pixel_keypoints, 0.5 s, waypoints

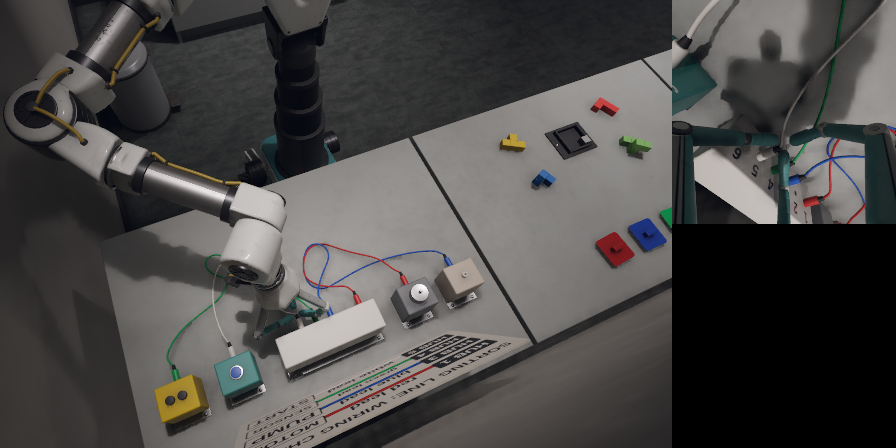R -79 195 896, 17 52 84, 63 -71 31, 16, tips 0 -15 168, 12 8 167, -13 7 167. Base. Camera 910, 5 -43 -90

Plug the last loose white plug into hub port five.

R439572466449622469463597472t500495500i505502500m495503500 B500500500
